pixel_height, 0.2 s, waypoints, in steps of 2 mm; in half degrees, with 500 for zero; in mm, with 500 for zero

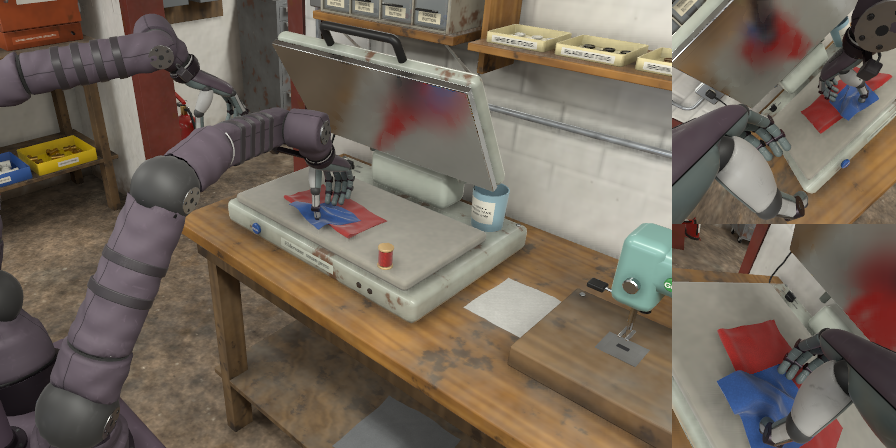R -28 632 1216, 0 100 0, 36 0 93, 60, tips 15 4 139, 21 79 140, 4 79 140, -13 80 136, -28 83 121. L -257 481 1269, 1 100 0, -84 1 -55, 56, tips 15 -6 139, 21 -77 140, 4 -77 140, -13 -78 136, -27 -81 121. Camera 1498, 0 49 87, 100 0 0

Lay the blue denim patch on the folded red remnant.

R323204434500497500501t500500500i500500500m500500500r500500500l500500500 L219134509500500500501t500500500m500500500r500501500l500500500
